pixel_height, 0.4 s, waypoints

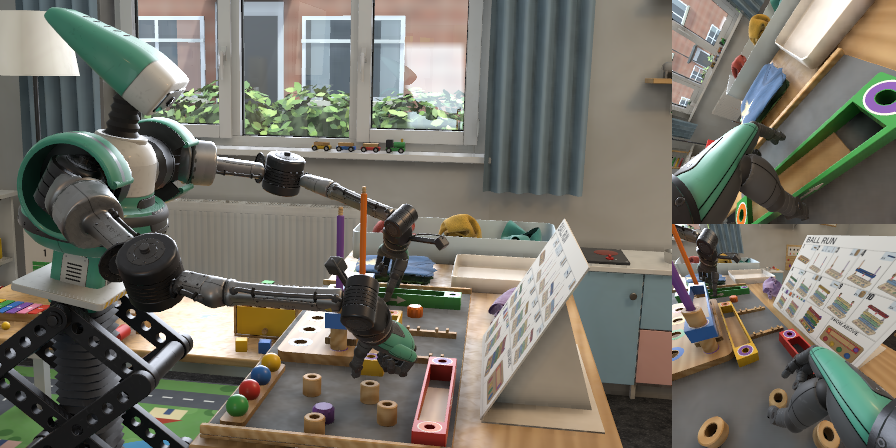R 68 482 1260, -28 85 45, 86 0 52, 29, tips 15 16 124, 15 77 126, 6 43 74, -10 40 66, -22 39 59. L 138 518 1869, -24 97 5, -19 0 -98, 96, tips 15 9 124, 24 -102 126, 6 -104 126, -10 -40 67, -21 -39 60. Base. Camera 549, 0 19 98, 100 -1 0

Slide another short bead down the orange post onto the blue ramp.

R371380045500500500501t500500500i500500500m500500500r500500500l500500500 L389290032500500500487t499494501i500503500m500508500r500500500l500500500 B500500500
